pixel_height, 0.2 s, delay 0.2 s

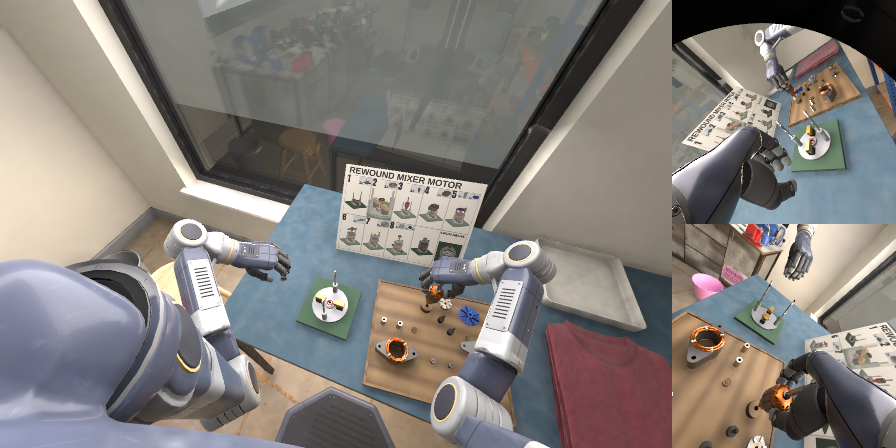R 268 640 290, 0 100 0, -91 0 42, 31, tips 15 23 124, 24 69 125, 6 69 125, -10 41 57, -22 41 51. L -160 611 318, 20 98 3, -97 21 -13, 19, tips 15 -30 125, 21 -64 125, 4 -65 126, -12 -65 122, -28 -67 109. Base. Camera 765, 0 77 63, 100 0 0

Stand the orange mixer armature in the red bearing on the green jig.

R414286151500480500485t503527491i498485496m500487495r500502499l500500500 L275276154t500500500i500500500m500500501r500500500l500500500 B500500500
